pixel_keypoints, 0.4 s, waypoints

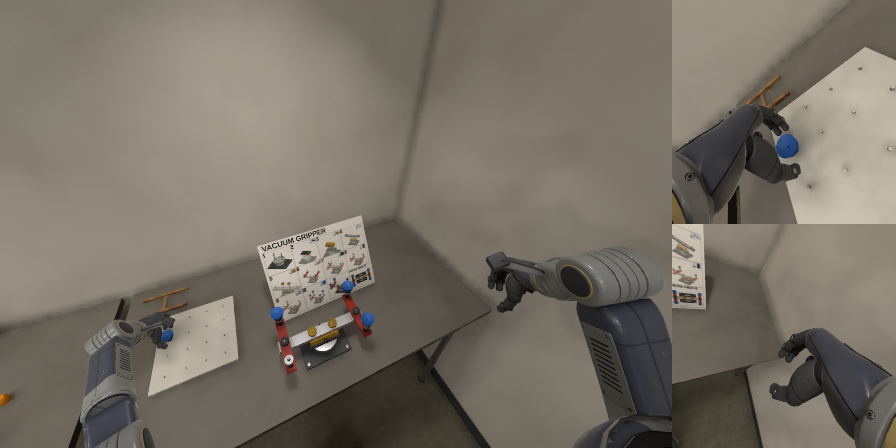R 366 161 502, 0 79 61, 33 -58 75, 44, tips 15 18 124, 24 76 125, 6 76 125, -10 40 66, -22 39 59. L -575 376 757, 0 79 61, 40 56 -72, 56, tips 15 -11 125, 24 -82 125, 6 -83 125, -10 -40 66, -21 -40 59. Base. Camera 801, 0 -79 -61

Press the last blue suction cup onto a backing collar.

R689550500664625495658587505t500500500i500500500m500501500r500500500l500500500 L312636502329676511332652494t500490500i500510500m500510500r500500500l500500500
